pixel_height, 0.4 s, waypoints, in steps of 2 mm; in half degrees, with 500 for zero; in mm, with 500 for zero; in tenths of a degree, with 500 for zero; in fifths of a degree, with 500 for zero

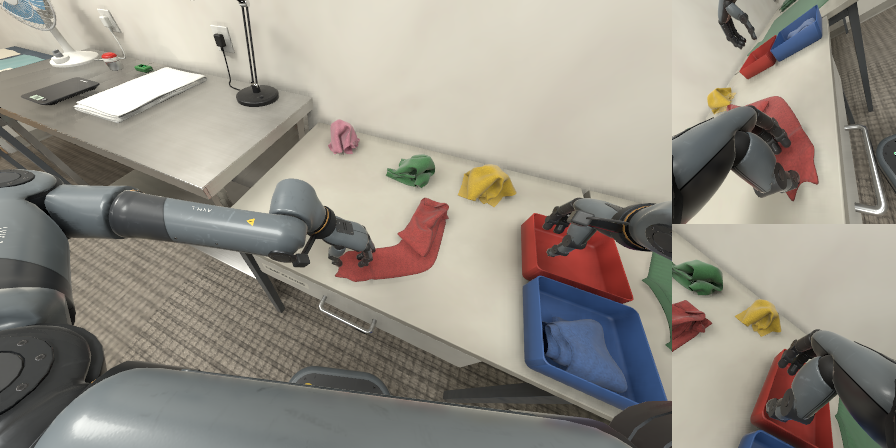R 444 380 261, 4 100 7, 47 -8 88, 47, tips 17 15 123, 26 78 124, 6 78 124, -15 79 121. L 34 480 263, 1 100 0, -99 1 -13, 35, tips 17 -21 123, 26 -72 125, 6 -72 124, -15 -72 121. Base. Head 6 52. Camera 1315, 0 79 62, 100 0 0

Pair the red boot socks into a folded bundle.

R554237467501500500499t500500500i500500500r500499500 L347264412500501500501t500500500i500500500m500500500r500500500 B500500500 E499500
